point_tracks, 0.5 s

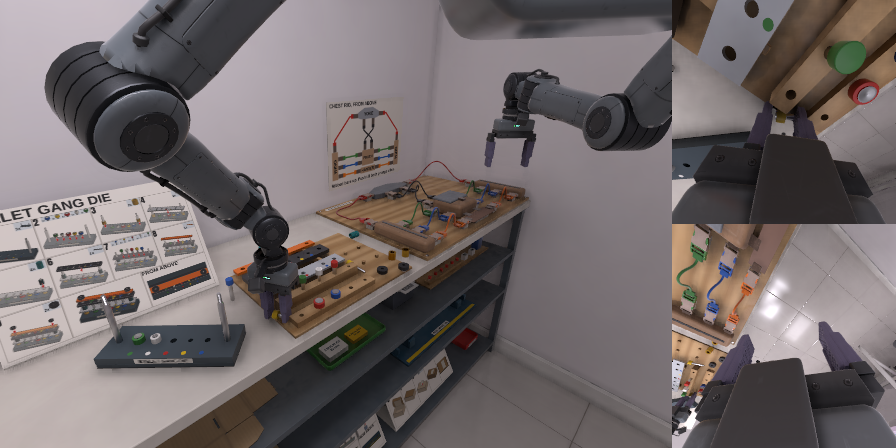R 506 -183 971, 2 92 40, 100 1 -8, 94. L -129 197 722, 2 91 40, 94 11 -31, 32. Base. Camera 490, -2 -92 -40
0: (513.4, 119.1, 0.922)
1: (485.6, 161.4, 0.975)
2: (525.4, 161.2, 0.966)
10: (271.4, 265.1, 0.673)
11: (287.4, 314.4, 0.714)
12: (266.4, 309.7, 0.730)
base: (0.000, 0.000, 0.000)

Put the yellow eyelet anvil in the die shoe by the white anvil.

10: (271.2, 264.6, 0.674)
11: (285.5, 313.5, 0.715)
12: (268.0, 309.5, 0.729)
